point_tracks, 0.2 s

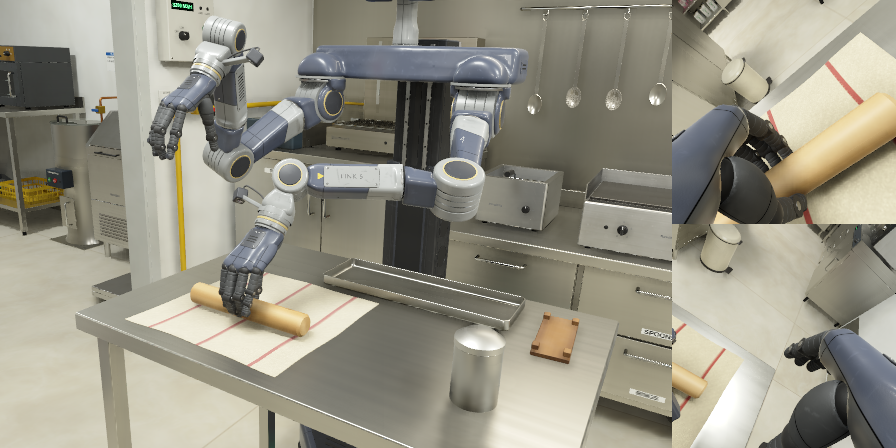R -271 -141 1052, -3 96 28, -53 22 -82, 96, tips 15 -12 123, 21 106 124, 4 106 125, -13 107 122, -28 104 102. L -165 141 998, -3 96 28, 56 -21 80, 34, tips 15 -21 124, 20 -69 125, 4 -69 126, -12 -68 121, -27 -88 110. Base. Camera 448, 3 -96 -28
0: (187.8, 82.2, 1.019)
1: (212.7, 144.7, 1.100)
2: (166.7, 151.7, 1.005)
3: (0.015, -0.012, 0.123)
4: (0.021, 0.106, 0.124)
5: (0.004, 0.106, 0.125)
6: (-0.013, 0.107, 0.122)
7: (-0.028, 0.104, 0.102)
10: (241.5, 238.2, 0.965)
11: (252.7, 297.5, 1.020)
12: (231.9, 307.3, 0.977)
13: (0.015, -0.021, 0.124)
14: (0.020, -0.069, 0.125)
15: (0.004, -0.069, 0.126)
16: (-0.012, -0.068, 0.121)
17: (-0.027, -0.088, 0.110)
base: (0.000, 0.000, 0.000)

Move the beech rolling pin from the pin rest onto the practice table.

0: (187.9, 82.2, 1.019)
1: (212.7, 144.7, 1.100)
2: (166.7, 151.6, 1.005)
10: (241.4, 238.1, 0.965)
11: (250.1, 298.7, 1.014)
12: (234.7, 306.0, 0.982)
13: (0.015, -0.032, 0.122)
14: (0.020, -0.062, 0.124)
15: (0.004, -0.065, 0.125)
16: (-0.012, -0.066, 0.121)
